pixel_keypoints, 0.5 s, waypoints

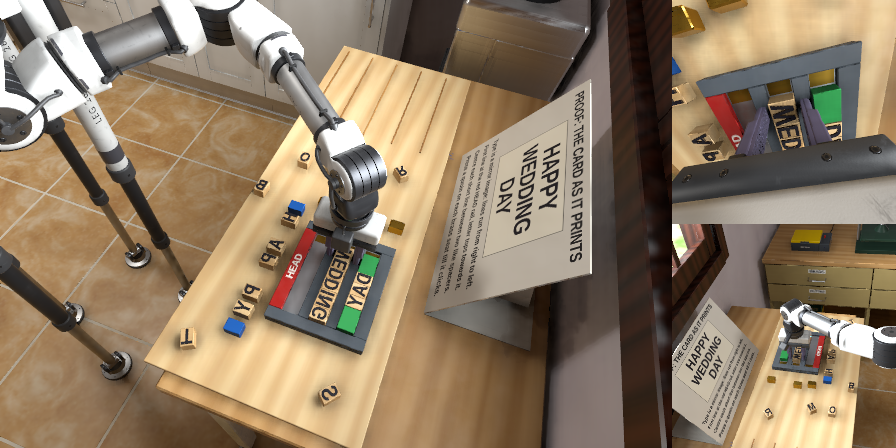R 15 53 773, -7 56 83, 94 32 -13, 40. Base. Camera 710, 7 -56 -82

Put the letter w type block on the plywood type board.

R513485497497535496518546499 B500500500
